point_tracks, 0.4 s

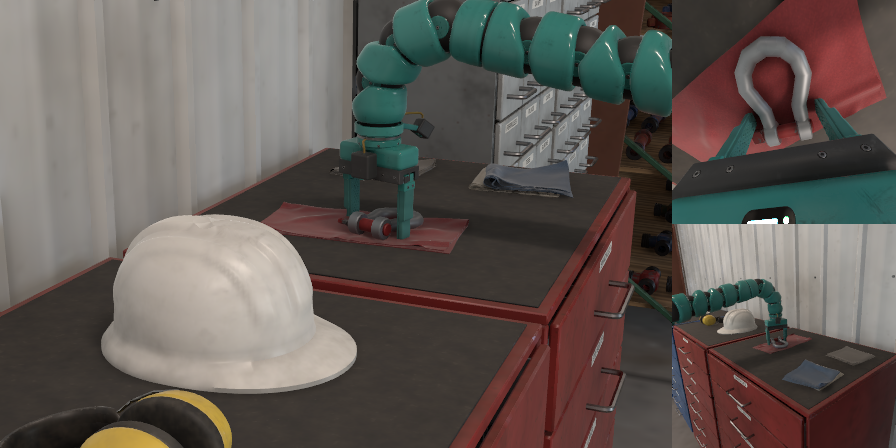R 61 0 1523, 0 96 30, 77 19 -61, 83. Camera 458, 1 -96 -29
0: (377.8, 143.0, 1.487)
1: (349.6, 216.4, 1.554)
2: (405.0, 229.7, 1.491)

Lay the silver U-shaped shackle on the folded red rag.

0: (378.1, 134.1, 1.483)
1: (349.7, 208.0, 1.550)
2: (405.3, 221.1, 1.487)
